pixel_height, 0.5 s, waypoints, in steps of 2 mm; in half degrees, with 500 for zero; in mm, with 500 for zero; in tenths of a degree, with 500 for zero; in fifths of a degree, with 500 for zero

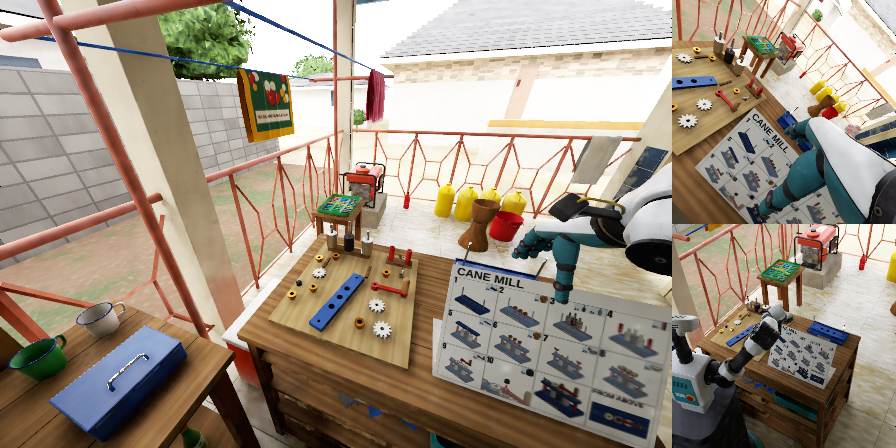R 375 286 322, 0 100 0, 12 0 99, 96, tips 15 -12 123, 21 106 124, 4 106 125, -13 107 122, -28 104 102. Base. Head 7 26. Camera 1446, -1 49 87, 100 1 0

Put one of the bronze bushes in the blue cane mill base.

R538271580500500500500 B532487679
